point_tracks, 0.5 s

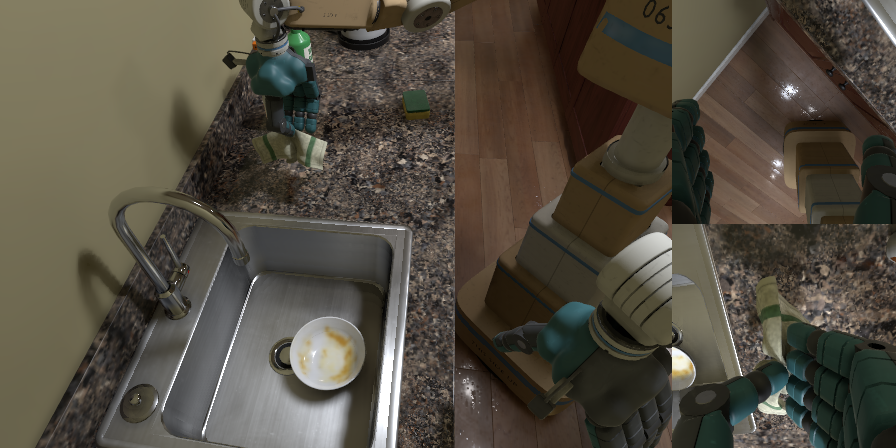R -101 -216 970, 9 64 77, 31 -75 59, 0, tips 0 -9 176, 43 13 182, 14 13 182, -14 13 182, -43 13 182. L 300 224 582, 8 64 77, -58 -60 56, 156, tips 0 97 180, 43 -93 183, 14 -93 183, -14 -93 183, -43 -93 183. Camera 1650, -8 -64 -77
0: (278.5, 75.7, 0.878)
1: (287.1, 127.3, 0.964)
2: (290.4, 121.6, 0.976)
3: (0.000, -0.009, 0.176)
4: (0.043, 0.013, 0.182)
5: (0.014, 0.013, 0.182)
6: (-0.014, 0.013, 0.182)
7: (-0.043, 0.013, 0.182)
10: (596.9, 355.9, 0.490)
11: (509.6, 342.9, 0.631)
12: (626.3, 452.3, 0.533)
13: (0.000, 0.097, 0.180)
14: (0.043, -0.093, 0.183)
15: (0.014, -0.093, 0.183)
16: (-0.014, -0.093, 0.183)
17: (-0.043, -0.093, 0.183)

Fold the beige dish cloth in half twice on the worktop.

0: (279.3, 75.7, 0.877)
1: (287.2, 127.3, 0.964)
2: (290.6, 121.7, 0.975)
3: (0.000, 0.000, 0.171)
4: (0.043, 0.009, 0.180)
5: (0.014, 0.009, 0.180)
6: (-0.014, 0.008, 0.180)
7: (-0.043, 0.009, 0.180)
10: (596.7, 356.0, 0.490)
11: (509.4, 342.9, 0.632)
12: (625.9, 452.3, 0.533)
